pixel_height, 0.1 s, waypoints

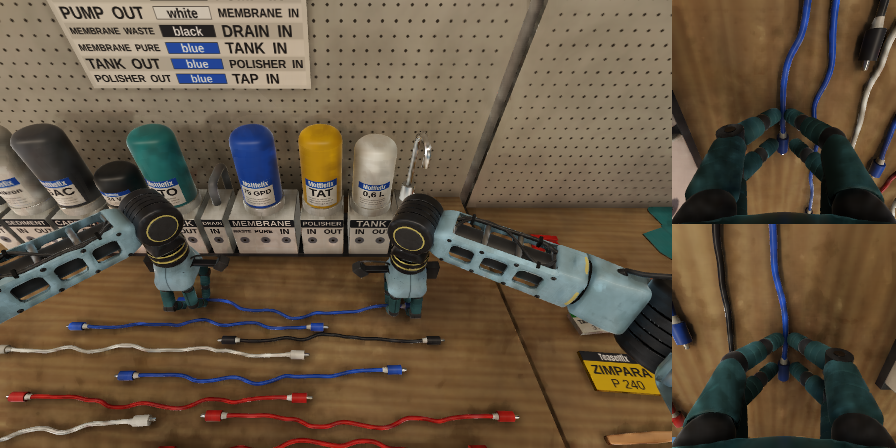R 123 541 319, 3 100 0, 0 0 100, 2, tips 19 -7 132, 19 11 132, -19 14 131, -19 -14 131. L -280 541 332, -4 100 0, 0 0 -100, 2, tips 19 7 133, 19 -11 133, -19 -14 131, -19 14 131. Base. Head 0 45. Camera 568, 0 71 70, 100 0 0

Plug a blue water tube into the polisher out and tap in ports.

R400295054500500500498t500508496i500487494m500488496r500512496 L191289055500501499498t500483490i500525486m500521490r500479490 B500500500 E500499
